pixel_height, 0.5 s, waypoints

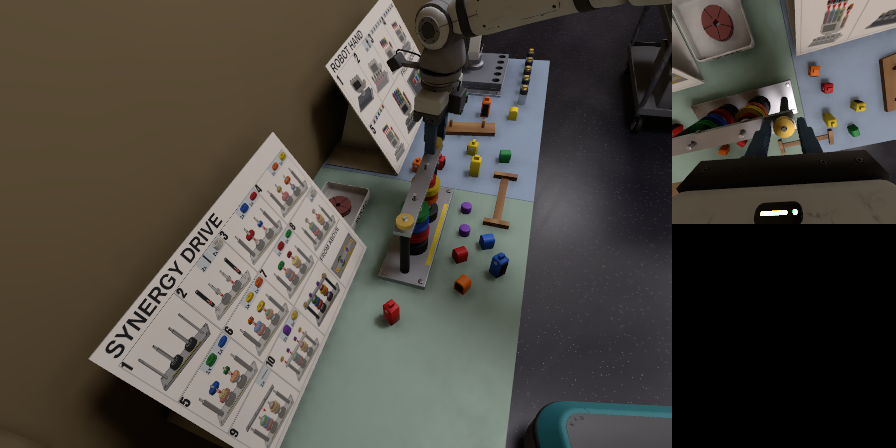R 135 483 643, 0 100 0, 53 1 85, 37. Camera 638, -9 73 67, 99 12 0

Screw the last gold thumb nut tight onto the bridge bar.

R434140155500368500500
